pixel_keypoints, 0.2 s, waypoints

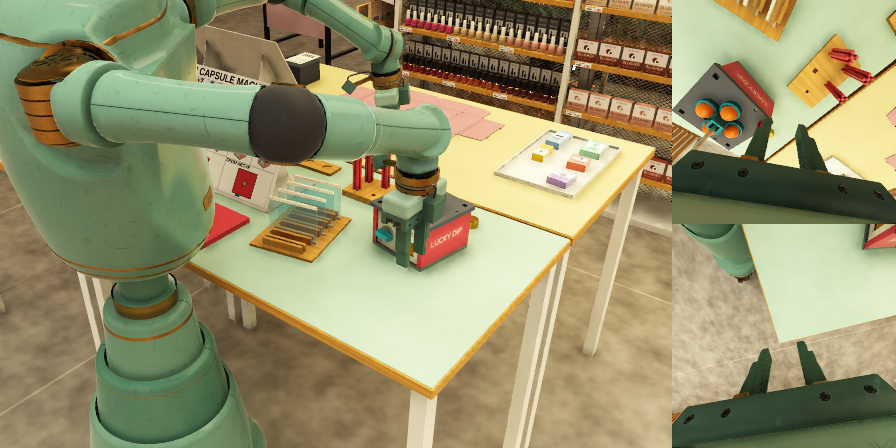R 122 46 1095, 0 86 52, 65 -40 65, 37. L 133 -198 1528, 17 85 49, 17 -52 84, 34. Base. Camera 831, 0 -85 -52

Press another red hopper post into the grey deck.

R578445500 L512312532520369541533380547 B500500500
